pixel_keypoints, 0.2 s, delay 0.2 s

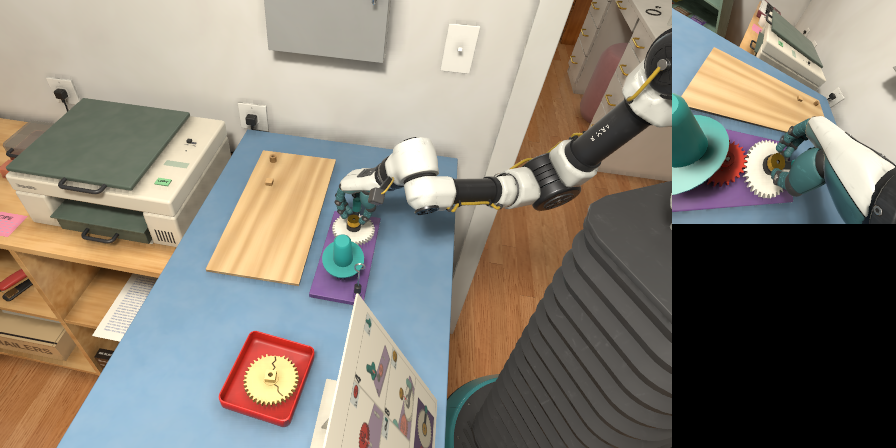R 40 -19 1028, -5 69 72, -82 -44 36, 25, tips 14 27 124, 24 67 126, 6 66 125, -10 43 56, -22 42 51. Base. Camera 783, 2 -70 -71

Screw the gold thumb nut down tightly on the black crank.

R523417500530480510507484485t500496500i500505500m500504500r500498506l501498505 B500500500
